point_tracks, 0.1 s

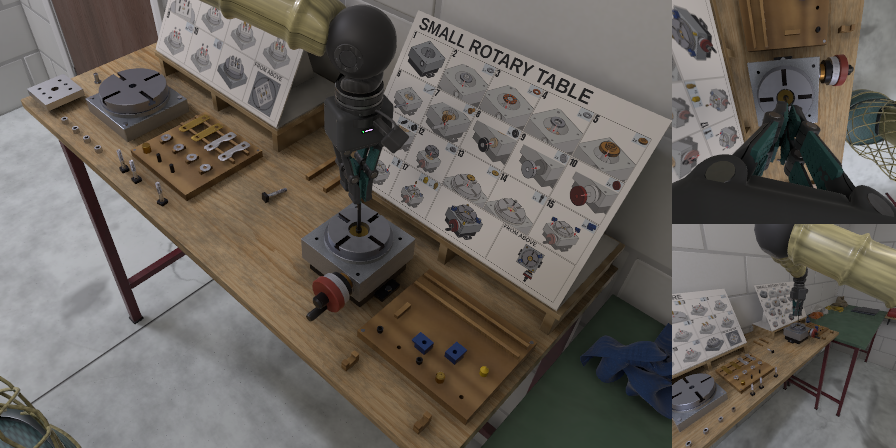R 30 -60 910, 0 70 71, -92 29 -28, 4. Base. Camera 1650, 0 -70 -71
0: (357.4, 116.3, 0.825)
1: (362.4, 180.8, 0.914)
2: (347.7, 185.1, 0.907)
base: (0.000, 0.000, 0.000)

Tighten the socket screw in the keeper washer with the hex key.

0: (358.4, 116.8, 0.826)
1: (362.4, 182.0, 0.914)
2: (349.5, 184.4, 0.910)
